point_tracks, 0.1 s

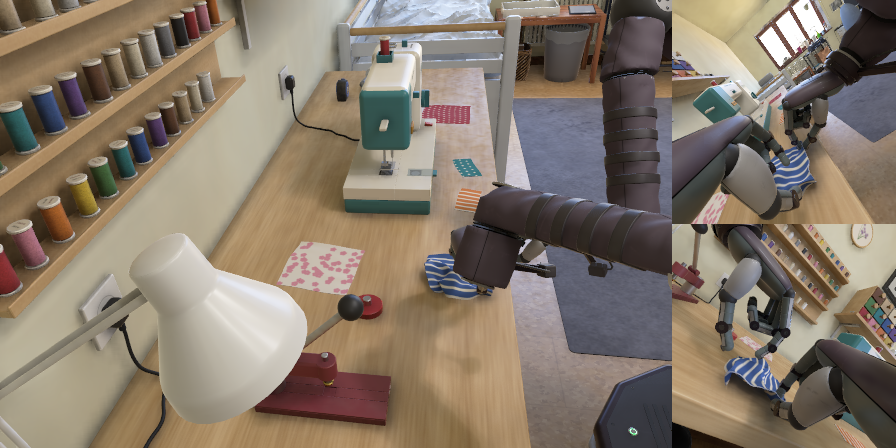R 303 75 1030, -51 57 64, -78 -62 -8, 0, tips 14 35 140, 16 45 142, 7 38 66, -9 36 57, -23 35 51. L 259 94 954, 13 61 78, -12 80 -59, 16, tips 15 -19 140, 15 -65 140, 7 -35 80, -9 -32 70, -22 -32 63. Camera 674, -8 -83 -55
0: (538.4, 226.4, 0.954)
1: (495.3, 264.8, 1.031)
2: (487.4, 258.5, 1.030)
3: (0.014, 0.035, 0.140)
4: (0.016, 0.045, 0.142)
5: (0.007, 0.038, 0.066)
6: (-0.009, 0.036, 0.057)
7: (-0.023, 0.035, 0.051)
10: (485.8, 236.4, 0.860)
11: (480.2, 284.3, 0.943)
12: (479.3, 267.2, 0.965)
13: (0.015, -0.019, 0.140)
14: (0.015, -0.065, 0.140)
15: (0.007, -0.035, 0.080)
16: (-0.009, -0.032, 0.070)
17: (-0.022, -0.032, 0.063)

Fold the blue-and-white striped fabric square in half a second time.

0: (538.5, 226.4, 0.954)
1: (495.4, 264.8, 1.031)
2: (487.4, 258.3, 1.030)
3: (0.016, 0.047, 0.137)
4: (0.018, 0.032, 0.136)
10: (480.4, 226.3, 0.865)
11: (475.1, 277.8, 0.943)
12: (470.0, 261.5, 0.967)
